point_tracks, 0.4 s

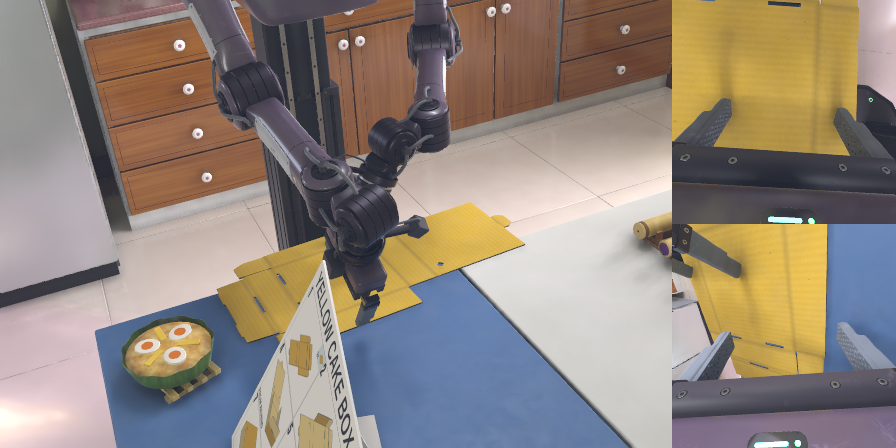R 17 94 1188, -11 50 86, 39 82 -43, 110. L 18 43 1367, -38 87 31, -39 -45 81, 110. Base. Camera 1534, -9 -85 -53
0: (356.7, 247.0, 1.085)
1: (329.8, 249.1, 1.216)
2: (363.3, 321.0, 1.160)
10: (371.6, 187.0, 1.330)
11: (331.1, 230.6, 1.419)
12: (360.2, 265.5, 1.314)
base: (0.000, 0.000, 0.000)

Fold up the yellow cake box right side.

0: (356.6, 246.9, 1.086)
1: (329.7, 249.0, 1.216)
2: (363.2, 320.9, 1.161)
10: (368.9, 184.2, 1.339)
11: (330.6, 231.8, 1.424)
12: (359.1, 261.8, 1.314)
